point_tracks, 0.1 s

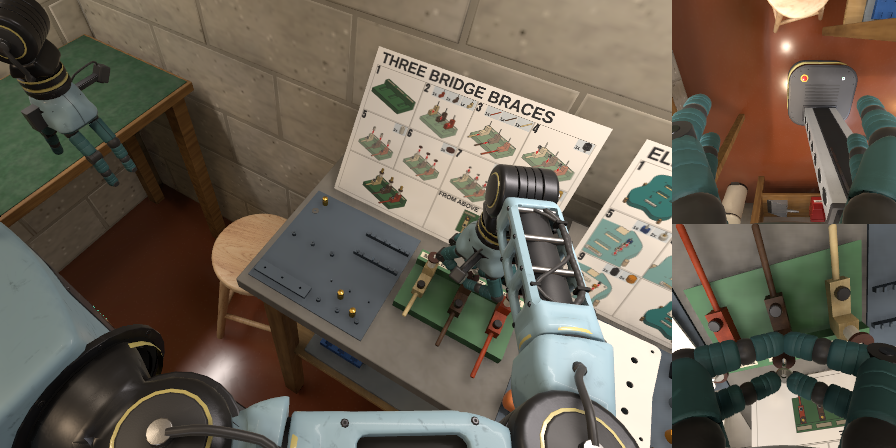R 219 92 692, -3 59 81, -70 -59 40, 0, tips 19 -6 108, 19 6 108, -19 10 110, -19 -10 110. L -404 -112 695, -2 59 81, 86 43 -29, 112, tips 19 66 131, 19 -66 131, -19 -66 131, -19 66 131. Base. Camera 1553, 2 -59 -81
0: (491.9, 238.1, 0.594)
1: (472.8, 282.6, 0.687)
2: (462.8, 274.8, 0.696)
3: (0.019, -0.006, 0.108)
4: (0.019, 0.006, 0.108)
5: (-0.019, 0.010, 0.110)
6: (-0.019, -0.010, 0.110)
10: (54.1, 94.7, 0.598)
11: (119.5, 170.9, 0.676)
12: (64.8, 140.4, 0.714)
13: (0.019, 0.066, 0.131)
14: (0.019, -0.066, 0.131)
15: (-0.019, -0.066, 0.131)
16: (-0.019, 0.066, 0.131)
base: (0.000, 0.000, 0.000)

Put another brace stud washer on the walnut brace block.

0: (489.5, 240.4, 0.600)
1: (470.9, 284.0, 0.693)
2: (460.9, 276.3, 0.701)
3: (0.019, -0.004, 0.106)
4: (0.019, 0.002, 0.105)
5: (-0.019, 0.003, 0.105)
6: (-0.019, -0.002, 0.105)
10: (54.0, 94.7, 0.598)
11: (119.6, 170.8, 0.676)
12: (64.8, 140.4, 0.714)
